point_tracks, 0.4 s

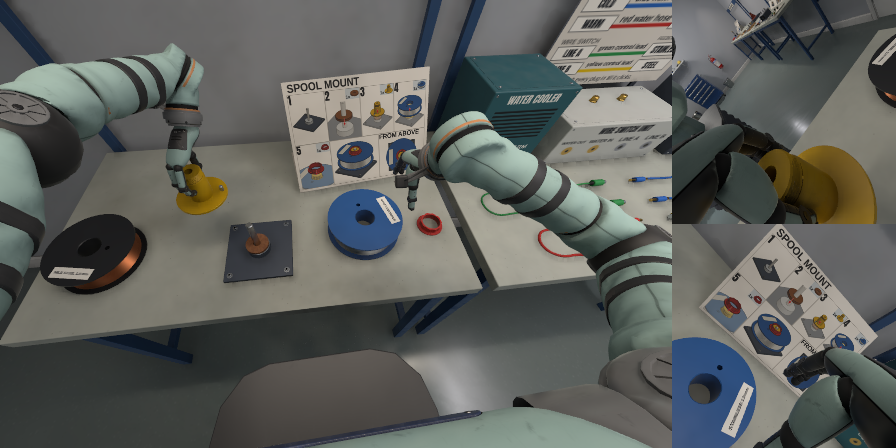R 143 -77 539, -1 57 82, -13 -82 56, 81, tips 13 -10 103, 18 89 104, 3 90 105. L -305 -91 555, -1 56 83, 6 -82 56, 42, tips 12 -10 105, 20 -65 105, 5 -65 105. Base. Camera 612, 1 -57 -82
0: (419.8, 138.0, 0.441)
1: (410.7, 204.9, 0.511)
2: (397.0, 169.3, 0.568)
3: (0.013, -0.010, 0.103)
4: (0.018, 0.089, 0.104)
5: (0.003, 0.090, 0.105)
10: (163.2, 133.1, 0.456)
11: (198.4, 170.3, 0.573)
12: (187.8, 191.6, 0.538)
13: (0.012, -0.010, 0.105)
14: (0.020, -0.065, 0.105)
15: (0.005, -0.065, 0.105)
base: (0.000, 0.000, 0.000)

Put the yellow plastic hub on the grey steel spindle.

10: (176.1, 132.7, 0.432)
11: (202.3, 175.5, 0.542)
12: (208.1, 190.5, 0.518)
13: (0.014, -0.030, 0.101)
14: (0.019, -0.054, 0.103)
15: (0.005, -0.056, 0.103)
